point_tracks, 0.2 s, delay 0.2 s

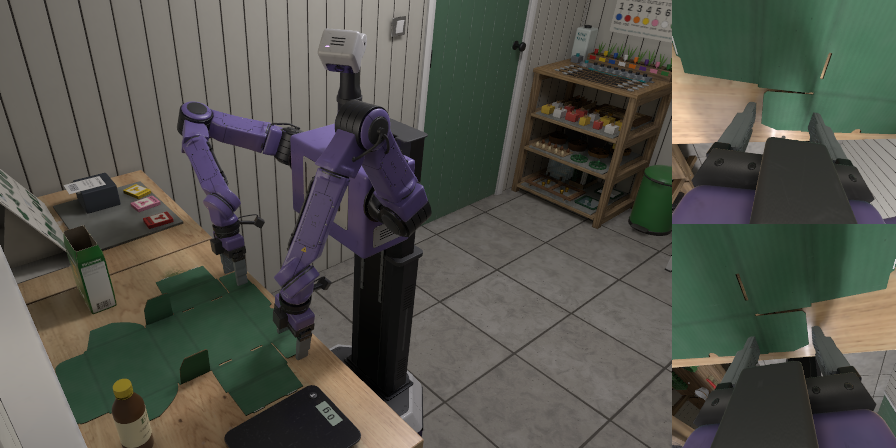R -273 135 1464, 8 91 41, -56 -30 78, 76. L -101 268 1250, -10 77 63, -55 -57 61, 76. Base. Camera 904, 1 -85 -52
0: (226.8, 232.9, 1.415)
1: (241.6, 279.7, 1.427)
2: (227.0, 266.6, 1.501)
10: (293.8, 304.0, 1.175)
11: (281.0, 325.0, 1.279)
12: (302.1, 354.1, 1.221)
base: (0.000, 0.000, 0.000)

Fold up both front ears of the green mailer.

0: (226.5, 232.6, 1.418)
1: (242.5, 279.3, 1.418)
2: (228.3, 269.0, 1.496)
10: (294.6, 305.0, 1.172)
11: (279.4, 321.4, 1.281)
12: (300.0, 352.7, 1.228)
